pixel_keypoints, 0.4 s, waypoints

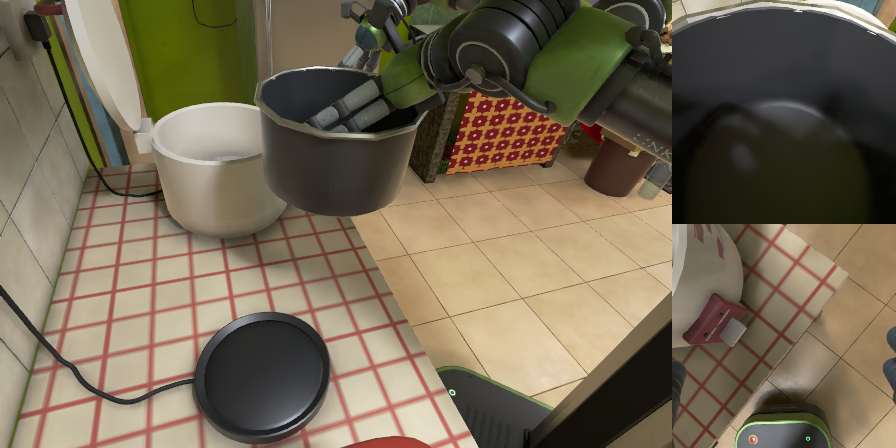R 19 -290 783, -47 63 62, 45 -44 78, 126, tips 0 -75 146, 12 74 147, -12 74 147. L 1 -140 491, -76 23 61, 41 -56 72, 126, tips 0 88 138, 12 -84 143, -12 -84 143. Camera 507, 8 -76 -64

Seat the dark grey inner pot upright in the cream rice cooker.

R539209500492299500522283500 L506233622466276594414322614t500536459i500475473m500471469
